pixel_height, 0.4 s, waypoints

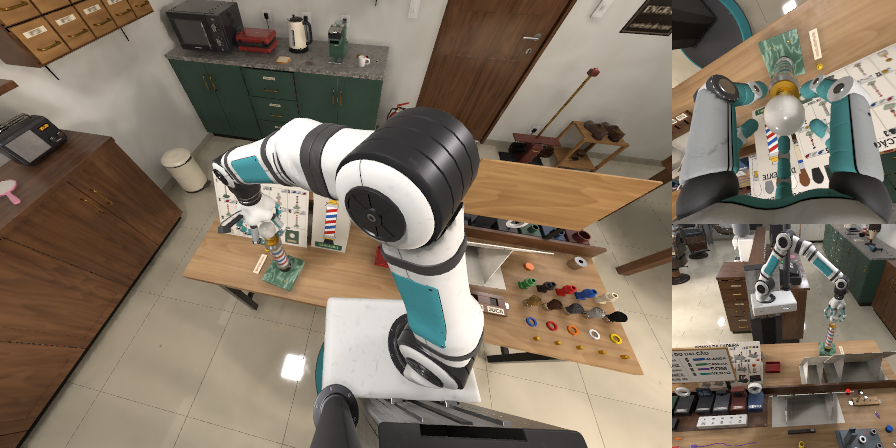R -217 594 368, 0 100 0, 4 0 100, 71, tips 0 -44 147, 41 -13 146, 26 35 147, -26 35 147, -42 -13 147. Base. Camera 936, 0 84 54, 100 0 0

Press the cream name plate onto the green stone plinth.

R264225354500501501502t500499500i501500500m501501500r499501500l499500500 B500500500
